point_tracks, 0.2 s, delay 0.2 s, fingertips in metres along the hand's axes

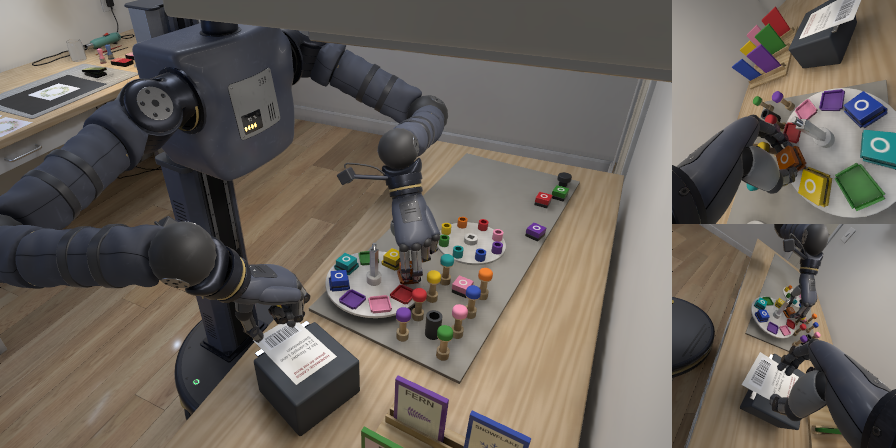R -92 147 747, 4 82 57, 78 -39 50, 37, tips 15 21 124, 23 73 125, 6 73 125, -10 40 66, -21 39 59. L 136 82 956, 14 78 61, -10 -60 79, 25, tips 15 -26 124, 24 -66 125, 7 -66 125, -10 -43 56, -22 -42 50. Base. Camera 1479, -4 -82 -58
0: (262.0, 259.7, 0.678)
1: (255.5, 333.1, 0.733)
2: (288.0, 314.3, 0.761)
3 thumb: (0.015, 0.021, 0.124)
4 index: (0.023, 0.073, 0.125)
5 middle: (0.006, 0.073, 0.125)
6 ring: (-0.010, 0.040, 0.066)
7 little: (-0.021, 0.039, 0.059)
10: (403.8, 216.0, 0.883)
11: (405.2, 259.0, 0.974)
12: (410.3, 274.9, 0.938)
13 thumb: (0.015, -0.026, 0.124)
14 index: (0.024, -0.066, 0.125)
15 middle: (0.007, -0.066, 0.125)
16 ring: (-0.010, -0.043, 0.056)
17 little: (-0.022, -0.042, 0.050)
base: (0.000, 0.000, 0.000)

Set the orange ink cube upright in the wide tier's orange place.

0: (262.0, 259.7, 0.678)
1: (255.4, 333.1, 0.733)
2: (288.2, 314.2, 0.761)
4 index: (0.024, 0.073, 0.125)
10: (403.5, 217.9, 0.886)
11: (405.6, 263.1, 0.971)
12: (409.0, 273.7, 0.947)
13 thumb: (0.017, -0.046, 0.119)
14 index: (0.023, -0.058, 0.123)
15 middle: (0.006, -0.055, 0.121)
16 ring: (-0.010, -0.043, 0.055)
17 little: (-0.021, -0.042, 0.051)
